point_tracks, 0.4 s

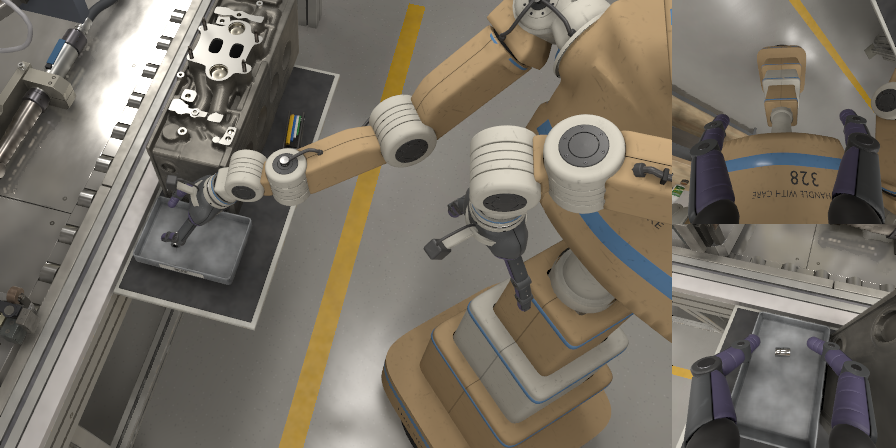R -310 -9 1303, -69 30 65, 6 -88 46, 55, tips 0 -36 146, 0 35 146. L 192 39 874, 14 38 92, -50 -77 39, 126, tips 0 75 146, 0 -74 147. Camera 2117, 2 -47 -88
0: (206.4, 197.5, 1.225)
1: (166.4, 236.0, 1.286)
2: (173.0, 200.8, 1.320)
3: (0.000, -0.036, 0.146)
4: (0.000, 0.035, 0.146)
10: (494.6, 216.7, 0.764)
11: (454.6, 209.5, 0.903)
12: (523.0, 300.9, 0.845)
13: (0.000, 0.075, 0.146)
14: (0.000, -0.074, 0.147)

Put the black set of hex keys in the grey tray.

0: (231.1, 211.9, 1.212)
1: (187.1, 266.2, 1.259)
2: (198.7, 199.4, 1.324)
3: (0.000, -0.069, 0.147)
4: (0.000, 0.070, 0.147)
10: (494.8, 217.3, 0.764)
11: (454.8, 209.9, 0.903)
12: (523.2, 301.4, 0.845)
